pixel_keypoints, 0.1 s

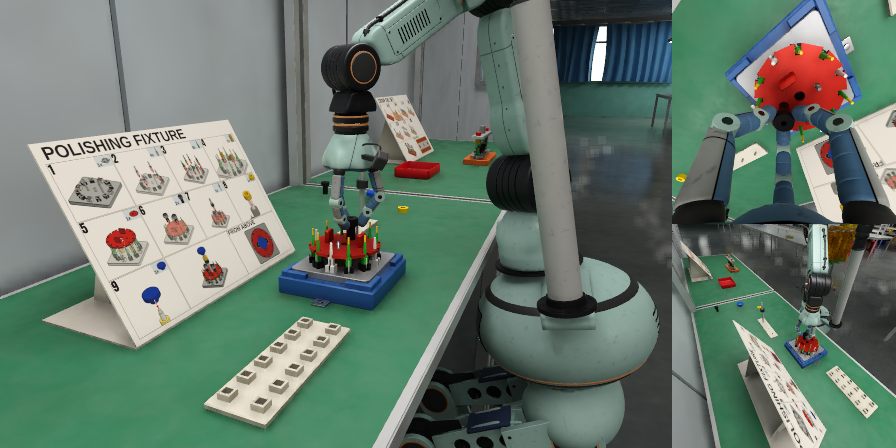R 26 -9 859, 1 96 29, -100 1 2, 20, tips 0 -18 147, 16 10 147, -15 8 147. Base. Camera 347, 0 -96 -29

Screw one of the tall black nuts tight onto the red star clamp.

R513388499519492493506490505t500510495i489493494m512494494 B500500500
